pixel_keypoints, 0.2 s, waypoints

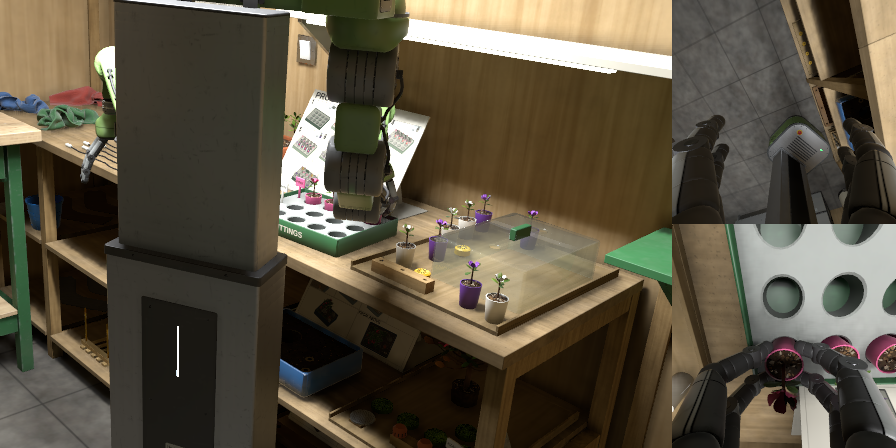R 90 -27 1830, 1 91 42, -76 -26 59, 22, tips 19 -19 145, 18 19 145, -18 17 146, -18 -18 146. L -518 -117 1793, -7 94 33, 93 -5 36, 126, tips 18 74 147, 18 -74 147, -18 -74 147, -18 74 147. Base. Camera 1473, 8 -94 -33

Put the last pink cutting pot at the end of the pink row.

R537415501540487503531482499t500510497i502486495m502488496r502512496 L281351500313424500250427500 B500500500
